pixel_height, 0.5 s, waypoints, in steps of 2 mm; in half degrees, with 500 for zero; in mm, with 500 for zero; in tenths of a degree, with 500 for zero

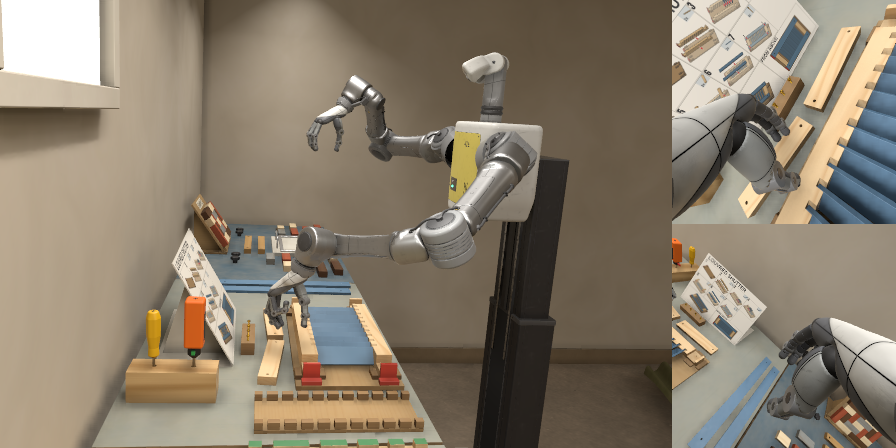R -26 109 2002, 0 100 -1, -94 0 -34, 62, tips 12 12 134, 25 90 136, 6 89 136, -11 90 131. L -82 536 1432, 20 98 -9, 90 -21 -37, 57, tips 13 -14 134, 26 -87 136, 7 -87 135, -11 -44 71. Base. Camera 1475, 1 18 98, 100 -6 0

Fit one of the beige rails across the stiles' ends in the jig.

R325146683500500500501t500500500i500500500r500500500 L274334458505460521501t500500500i500500500r500500500 B500500500
